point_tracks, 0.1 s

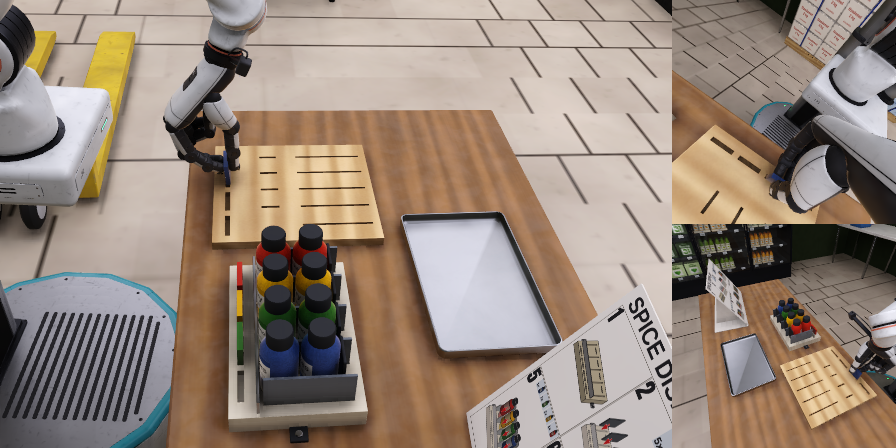R -211 -106 1259, 27 75 61, -95 30 6, 2, tips 22 43 178, 29 66 171, 7 66 167, -14 57 94, -30 55 85. Base. Camera 1644, 6 -76 -65
0: (191.7, 107.8, 1.186)
1: (223.7, 162.3, 1.259)
2: (212.2, 166.0, 1.260)
3: (0.022, 0.043, 0.178)
4: (0.029, 0.066, 0.171)
5: (0.007, 0.066, 0.167)
6: (-0.014, 0.057, 0.094)
7: (-0.030, 0.055, 0.085)
base: (0.000, 0.000, 0.000)

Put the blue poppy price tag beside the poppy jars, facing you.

0: (191.4, 104.5, 1.182)
1: (223.0, 159.7, 1.254)
2: (212.5, 163.0, 1.255)
3: (0.023, 0.057, 0.174)
4: (0.029, 0.061, 0.168)
5: (0.007, 0.065, 0.166)
6: (-0.014, 0.057, 0.093)
